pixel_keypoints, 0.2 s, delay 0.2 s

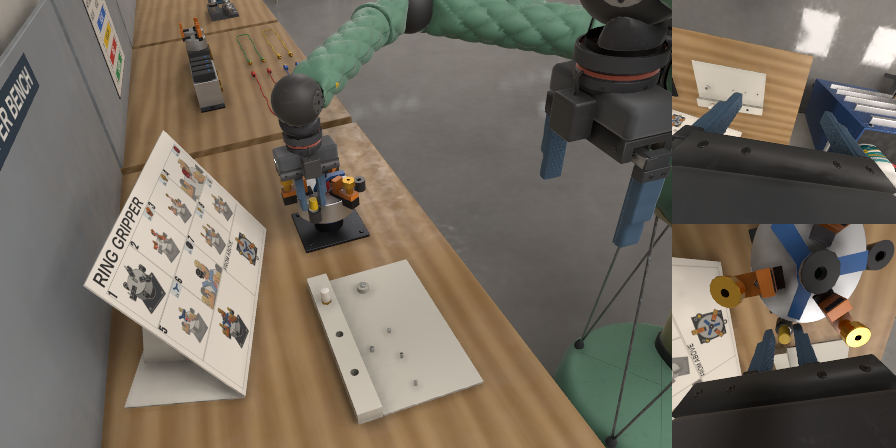R -45 -44 997, 10 79 60, 94 -27 20, 27. L 246 -27 507, 10 79 61, 24 57 -78, 110. Camera 686, -10 -79 -61

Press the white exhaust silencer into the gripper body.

R465352461462443464485434465 L774283500792516500711410500
